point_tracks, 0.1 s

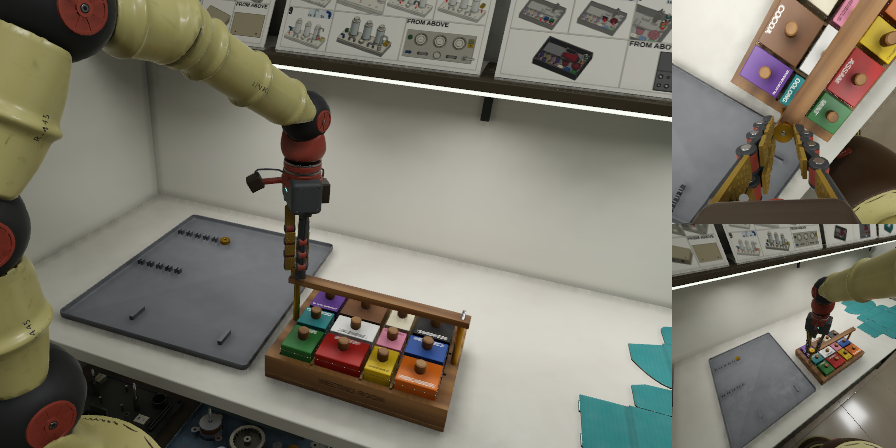R -69 73 977, -7 89 45, 27 45 -85, 23. Base. Camera 1545, 6 -89 -45
0: (299.9, 203.8, 0.922)
1: (294.9, 257.0, 0.995)
2: (299.8, 269.2, 0.958)
base: (0.000, 0.000, 0.000)

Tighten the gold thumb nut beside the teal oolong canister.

0: (300.1, 203.5, 0.923)
1: (294.3, 254.8, 1.002)
2: (300.7, 271.0, 0.953)
